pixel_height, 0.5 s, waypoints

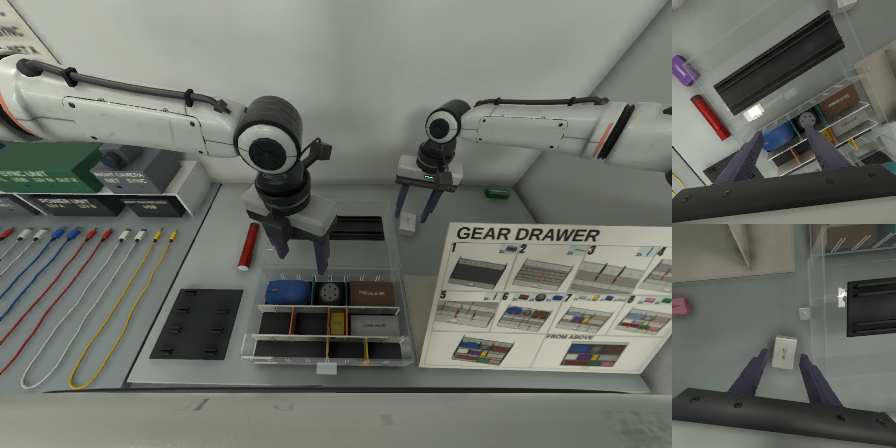R 203 463 395, 0 100 0, -97 0 25, 58. L -65 387 216, 1 100 0, 92 -1 -40, 76. Base. Head 0 52. Camera 517, 0 79 62, 100 0 0

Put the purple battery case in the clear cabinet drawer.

L264207123501569501500 E501500
